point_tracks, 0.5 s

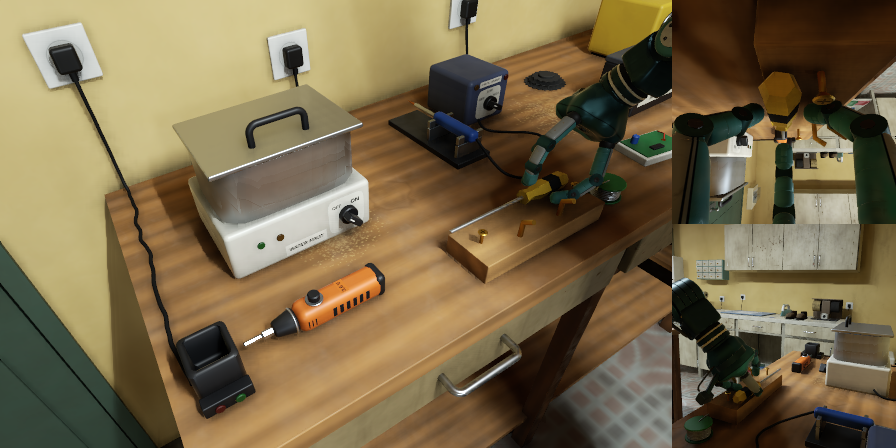R 308 -63 670, -54 80 25, 8 35 -93, 44, tips 0 -30 152, 26 15 153, -26 15 152. Camera 474, -7 -76 -65
0: (594.1, 112.6, 0.640)
1: (529.2, 176.3, 0.699)
2: (551.0, 187.3, 0.640)
3: (0.000, -0.030, 0.152)
4: (0.026, 0.015, 0.153)
5: (-0.026, 0.015, 0.152)

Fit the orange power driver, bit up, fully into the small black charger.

0: (588.2, 81.1, 0.598)
1: (518.9, 152.8, 0.671)
2: (554.4, 166.9, 0.585)
3: (0.000, -0.045, 0.152)
4: (0.038, 0.023, 0.152)
5: (-0.038, 0.022, 0.152)
